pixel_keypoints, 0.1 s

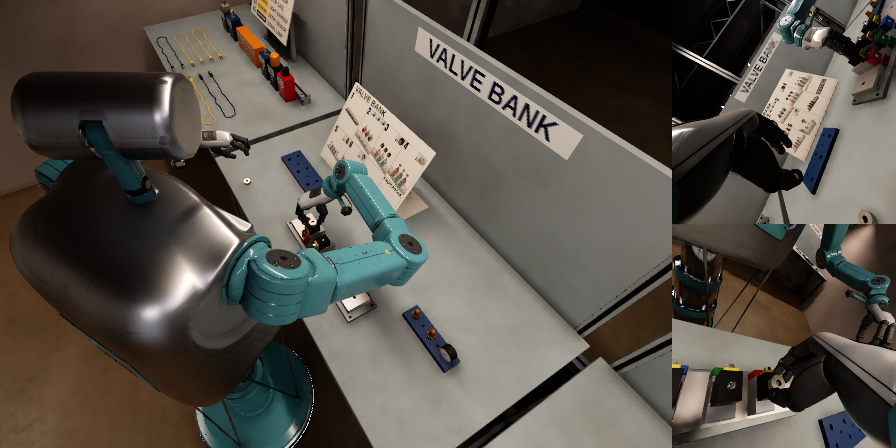R -68 -9 1103, 0 61 79, -99 -10 8, 18, tips 15 30 124, 24 63 125, 7 63 125. L -309 -226 1188, 41 24 88, -90 27 34, 35, tips 15 -22 124, 24 -71 125, 7 -72 126. Base. Camera 977, 0 -61 -79

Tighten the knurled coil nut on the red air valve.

R474454500479496498473491502t501511497i499495499m499495498 L377368499t500500500i500500500 B500500500
